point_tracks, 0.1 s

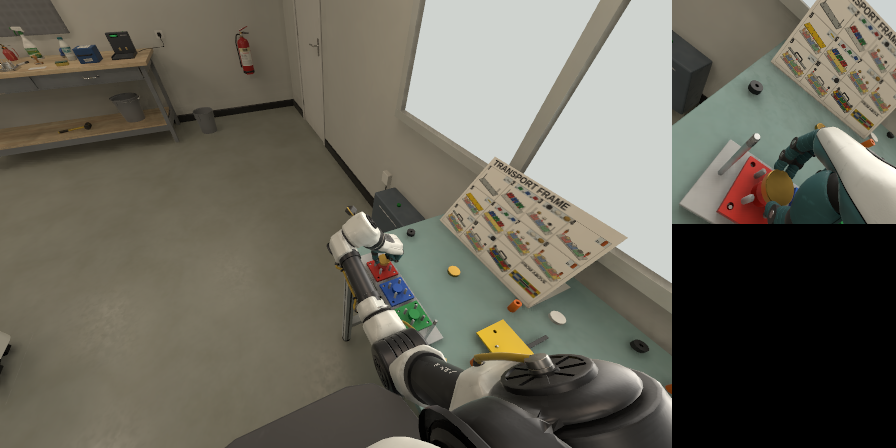R 156 112 824, 1 70 71, 93 -27 26, 32, tips 15 24 124, 24 71 125, 6 72 125, -10 43 56, -22 42 51. Base. Head -22 45. Camera 1558, 0 -71 -71
0: (388.2, 232.4, 0.738)
1: (375.8, 259.8, 0.817)
2: (390.0, 254.8, 0.830)
3: (0.015, 0.024, 0.124)
4: (0.024, 0.071, 0.125)
5: (0.006, 0.072, 0.125)
6: (-0.010, 0.043, 0.056)
7: (-0.022, 0.042, 0.051)
base: (0.000, 0.000, 0.000)
head: (-0.383, 0.786)

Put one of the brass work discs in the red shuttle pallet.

0: (387.9, 234.1, 0.745)
1: (377.7, 260.4, 0.826)
2: (387.6, 256.9, 0.835)
3: (0.016, 0.042, 0.119)
4: (0.023, 0.062, 0.123)
5: (0.006, 0.061, 0.122)
6: (-0.010, 0.043, 0.055)
7: (-0.021, 0.041, 0.052)
